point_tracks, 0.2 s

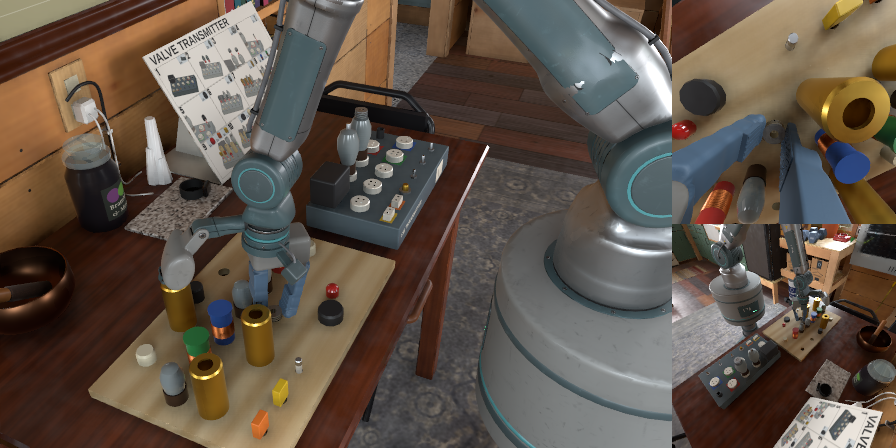R -108 136 908, -8 82 57, -93 14 -33, 24. Camera 696, 0 -80 -59
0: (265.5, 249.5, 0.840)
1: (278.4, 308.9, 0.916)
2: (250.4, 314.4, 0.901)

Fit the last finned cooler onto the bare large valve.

0: (265.3, 248.3, 0.839)
1: (275.9, 308.3, 0.913)
2: (252.7, 312.8, 0.901)
